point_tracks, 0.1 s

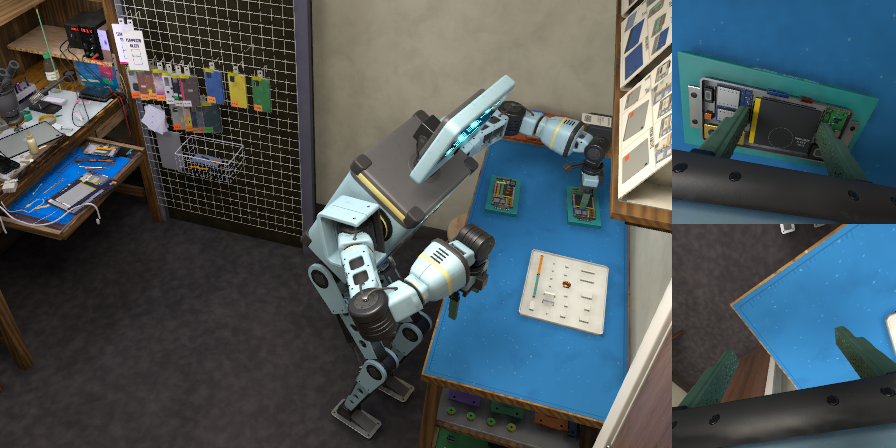R 336 201 1730, 0 76 65, 61 -51 60, 110. L 868 -89 2332, 0 76 65, 22 -63 74, 77. Base. Camera 2329, 0 -76 -65
0: (469.5, 266.9, 1.652)
1: (450.8, 314.7, 1.691)
2: (475.5, 285.8, 1.769)
10: (589.9, 169.9, 2.255)
11: (580.6, 189.5, 2.368)
12: (582.1, 206.0, 2.297)
base: (0.000, 0.000, 0.000)

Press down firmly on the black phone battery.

0: (469.5, 267.0, 1.652)
1: (450.8, 314.7, 1.691)
2: (475.4, 285.8, 1.769)
10: (590.5, 168.7, 2.252)
11: (581.4, 190.6, 2.355)
12: (582.5, 202.5, 2.303)
